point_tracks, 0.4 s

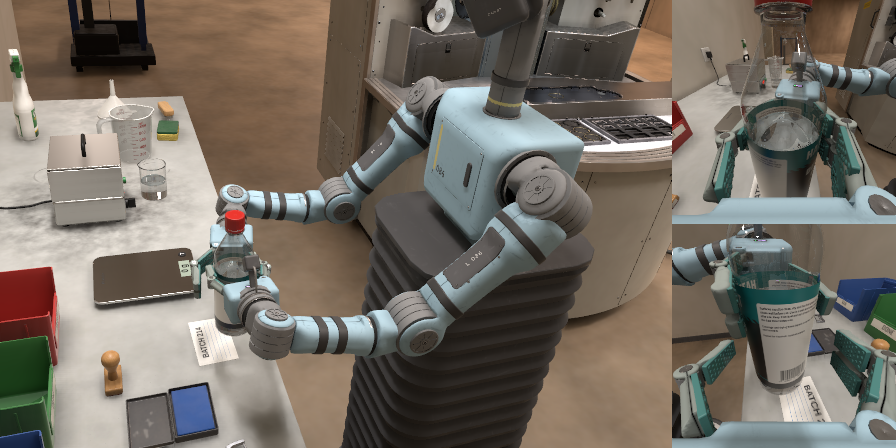R -197 123 1150, 11 73 -67, -99 0 -16, 112. L -188 83 1118, -40 -36 84, 92 -14 38, 68. Camera 870, 9 -84 -53
0: (230.7, 240.7, 1.231)
1: (265.4, 288.3, 1.161)
2: (194.2, 289.3, 1.140)
10: (250.5, 299.1, 1.017)
11: (255.2, 264.6, 1.135)
12: (207.8, 272.5, 1.102)

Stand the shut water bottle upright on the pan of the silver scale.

0: (233.5, 251.0, 1.207)
1: (269.1, 300.6, 1.138)
2: (196.4, 301.5, 1.116)
10: (250.8, 298.7, 1.017)
11: (254.0, 264.4, 1.133)
12: (209.6, 271.8, 1.102)
